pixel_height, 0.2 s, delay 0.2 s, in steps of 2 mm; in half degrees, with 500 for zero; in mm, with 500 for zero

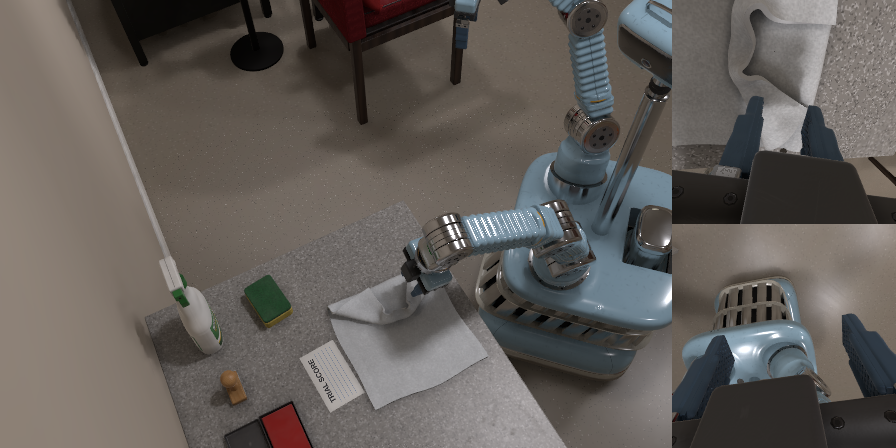R 215 1227 1364, 0 100 0, 34 0 94, 94. L 38 1214 644, -25 95 17, -37 -25 89, 35. Camera 2188, -8 84 54, 100 10 0

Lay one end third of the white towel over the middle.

R466029481500500500500 L417266489478501489500
